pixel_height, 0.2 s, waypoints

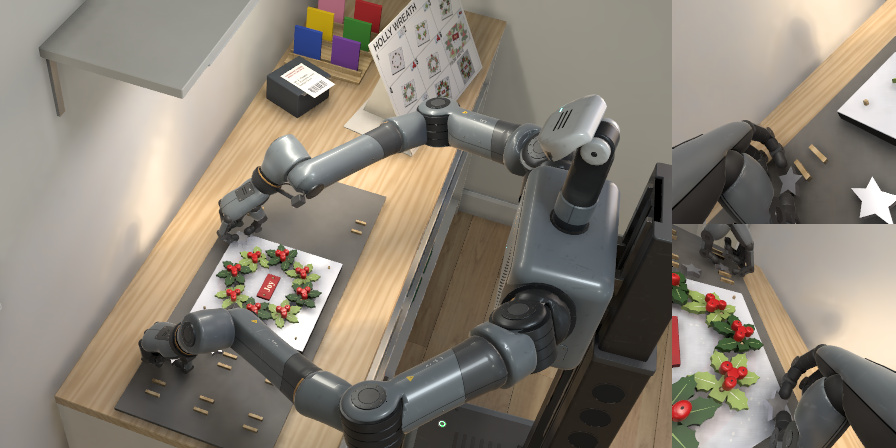R -98 1453 1294, 0 100 1, -94 0 -34, 5, tips 17 30 108, 25 59 109, 6 44 67, -13 42 60. L -210 1474 986, 0 100 0, 87 0 -49, 16, tips 17 -24 108, 26 -69 109, 6 -44 75, -13 -40 67. Base. Camera 1486, 5 73 68, 100 -7 0

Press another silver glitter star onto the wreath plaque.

R239236030500500500495t501503499i500497499m500500499r500500500 L168360012500500500493t500496500i500504500m500500500r500500500 B500500500
